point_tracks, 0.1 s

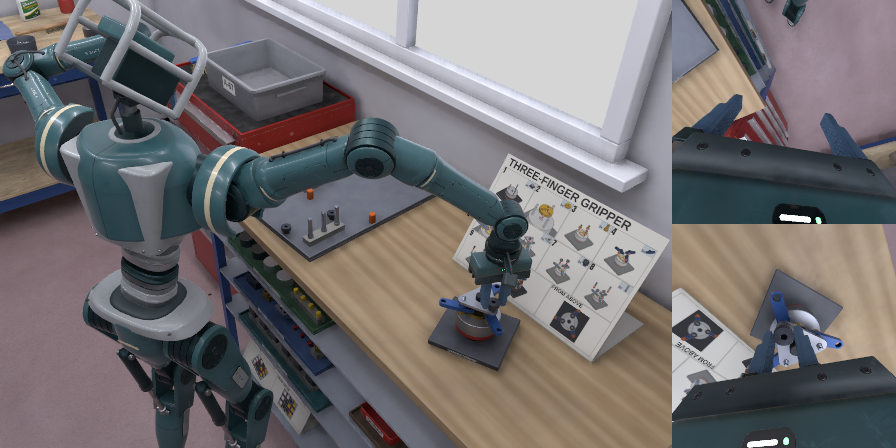R 326 158 1269, 2 79 61, -98 12 -12, 28. L -487 -291 1627, 1 80 60, -100 -1 3, 110. Base. Camera 1023, -1 -80 -60
0: (500.7, 255.3, 1.196)
1: (503.6, 297.8, 1.272)
2: (481.7, 301.0, 1.266)
10: (142.5, 70.5, 1.555)
11: (127.4, 113.2, 1.629)
12: (175.8, 113.5, 1.625)
base: (0.000, 0.000, 0.000)

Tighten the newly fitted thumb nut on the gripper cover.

0: (500.6, 255.2, 1.196)
1: (503.1, 298.7, 1.270)
2: (482.2, 300.0, 1.268)
